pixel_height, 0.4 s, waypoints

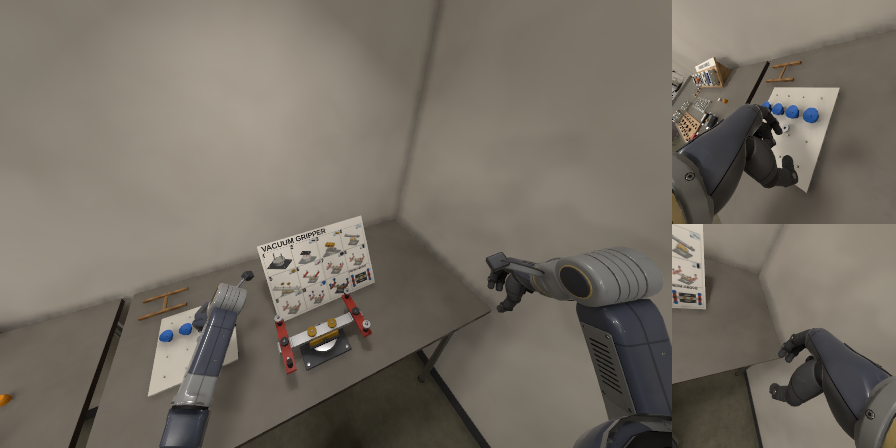R 366 436 298, 0 100 0, 33 0 94, 44, tips 15 18 124, 24 76 125, 6 76 125, -10 40 66, -22 39 59. L -363 685 367, 0 100 0, 95 0 -31, 23, tips 16 -21 106, 17 -73 108, 6 -44 74, -10 -40 66, -22 -39 60. Base. Camera 802, 0 61 79, 100 0 0

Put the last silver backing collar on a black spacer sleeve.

R498295366500500500501t500500500i500500500m500501500r500500500l500500500 L202329083499450500500t500500501i500500500m500500500r500500500l500500500
